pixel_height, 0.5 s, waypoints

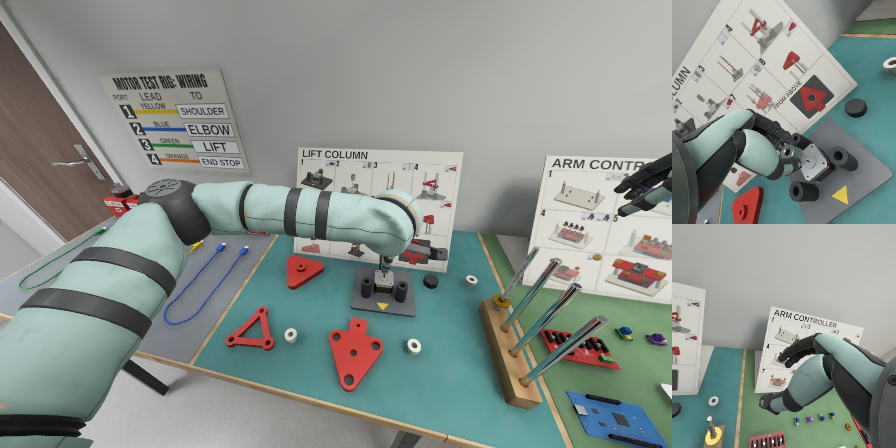R 386 171 260, -28 92 28, 71 0 70, 50, tips 13 8 104, 20 71 105, 5 71 105. L 91 363 339, 0 100 0, -16 0 -99, 12, tips 13 -25 104, 21 -49 106, 5 -49 106. Base. Camera 464, -3 60 80, 100 5 0

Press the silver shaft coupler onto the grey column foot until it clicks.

R629198293500500500501i500500500 L384265088500500500488t501488497i498506498m500506497 B500500500
